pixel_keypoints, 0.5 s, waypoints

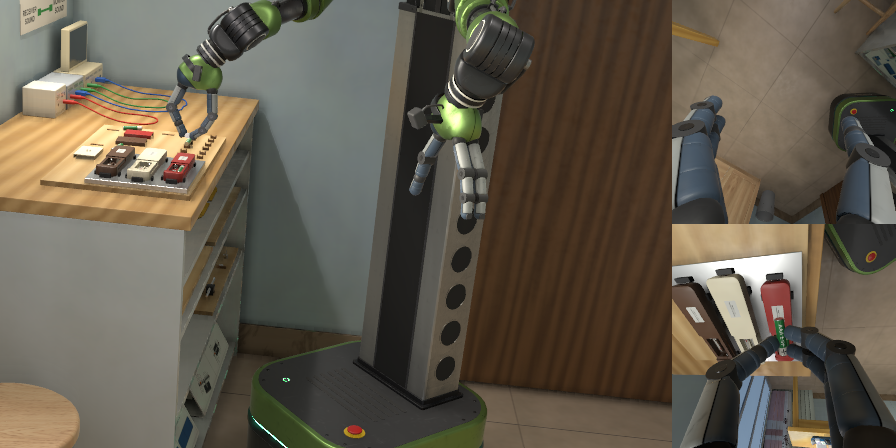R -294 -187 2006, -19 97 13, 98 19 1, 5, tips 0 -13 145, 12 8 147, -12 9 146. L 158 -40 1463, -13 97 21, -48 -25 84, 126, tips 0 75 145, 12 -74 147, -12 -74 147. Base. Camera 1413, 10 -94 -33

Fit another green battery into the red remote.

R346298484335388476344390476t500507497i500492497m500493497 L619337500 B500500500
